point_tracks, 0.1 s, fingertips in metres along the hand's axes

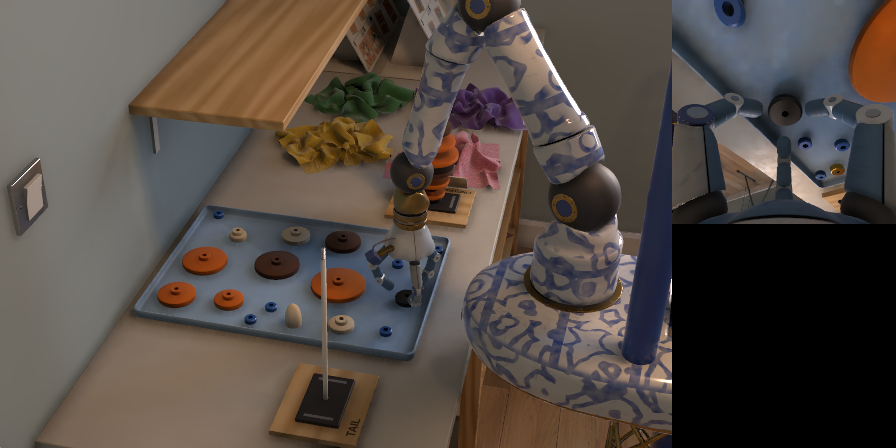R 131 123 1965, 1 85 53, -20 -52 83, 51, tips 0 -34 135, 29 17 135, -29 17 135. Base. Camera 1184, -1 -84 -54
0: (408.5, 235.1, 1.901)
1: (411.7, 301.4, 1.936)
2: (401.8, 279.1, 1.995)
3 thumb: (0.000, -0.034, 0.135)
4 index: (0.029, 0.017, 0.135)
5 middle: (-0.029, 0.017, 0.135)
base: (0.000, 0.000, 0.000)

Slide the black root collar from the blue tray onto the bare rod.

0: (408.6, 235.0, 1.901)
1: (411.8, 301.5, 1.935)
2: (401.8, 278.8, 1.995)
3 thumb: (0.000, -0.033, 0.134)
4 index: (0.029, 0.017, 0.134)
5 middle: (-0.029, 0.017, 0.134)
